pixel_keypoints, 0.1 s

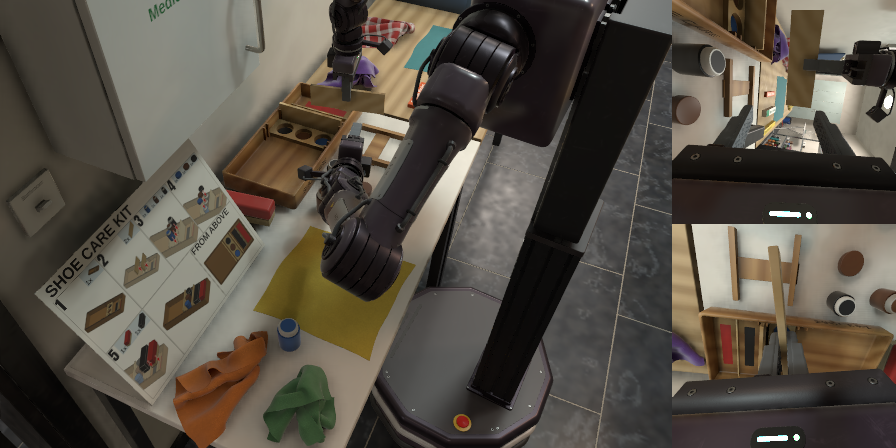R 27 -312 1412, 0 67 74, -22 73 -65, 7. L 42 -178 1309, 15 -56 81, 8 -81 -58, 72. Base. Camera 1781, 0 -67 -74

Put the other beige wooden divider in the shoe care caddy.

R505239503505302501503309504 L510427474518364484512425480 B500500500
